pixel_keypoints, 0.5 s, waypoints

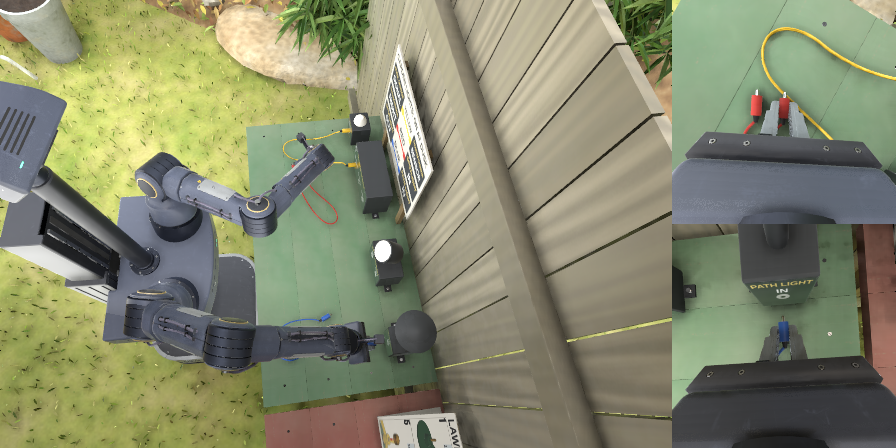R 103 362 1225, 46 28 84, 14 91 -38, 14. L -116 -223 1498, -30 -6 95, 85 -47 24, 14. Base. Camera 1315, 5 -39 -92

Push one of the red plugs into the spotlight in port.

R516675500532672498534683502 L481408444479409449474411452 B500500500
